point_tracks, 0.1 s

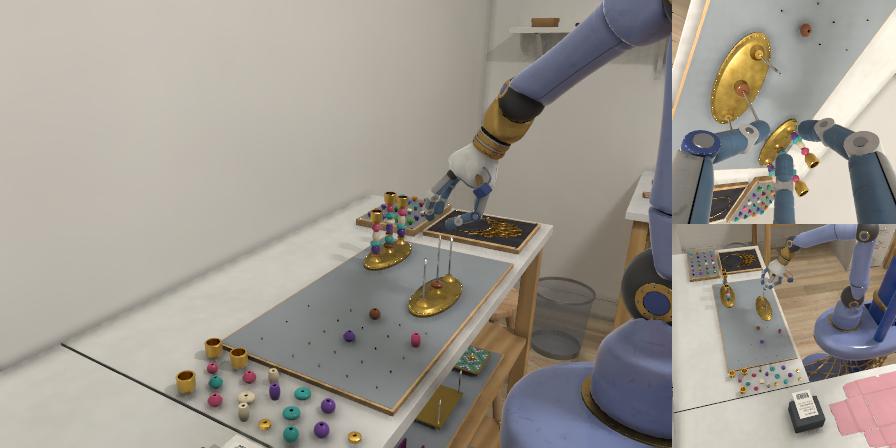R 196 -17 1006, -42 74 53, -74 -61 27, 31, tips 0 -23 147, 20 12 147, -20 12 147. Base. Camera 1330, 0 -94 -33
0: (476.0, 162.3, 0.943)
1: (451.1, 222.1, 0.999)
2: (429.4, 205.5, 1.013)
3: (0.000, -0.023, 0.147)
4: (0.020, 0.012, 0.147)
5: (-0.020, 0.012, 0.147)
base: (0.000, 0.000, 0.000)

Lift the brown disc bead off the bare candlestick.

0: (477.7, 167.2, 0.963)
1: (452.8, 225.1, 1.021)
2: (431.8, 208.6, 1.034)
3: (0.000, -0.023, 0.146)
5: (-0.020, 0.012, 0.146)
